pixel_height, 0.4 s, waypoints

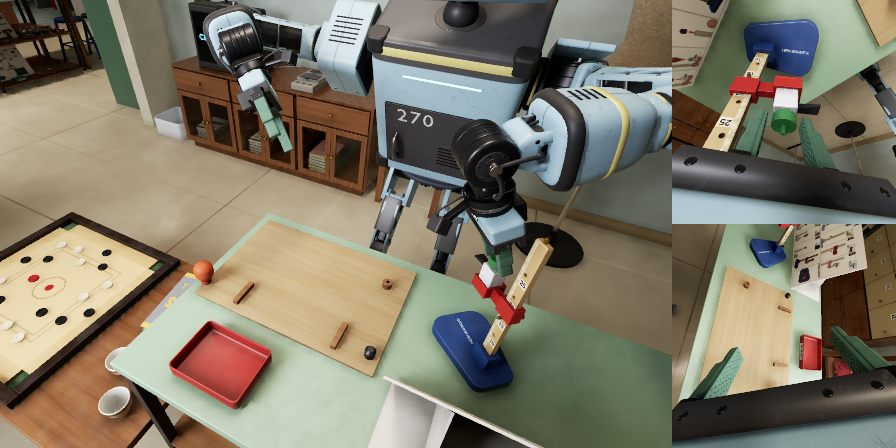R -96 333 668, 43 66 -62, -10 -64 -76, 110. L 286 412 427, 40 92 1, -9 3 100, 40. Base. Camera 638, 3 63 77, 100 -4 0

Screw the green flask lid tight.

R280138305500500500500 L496257225500546498486
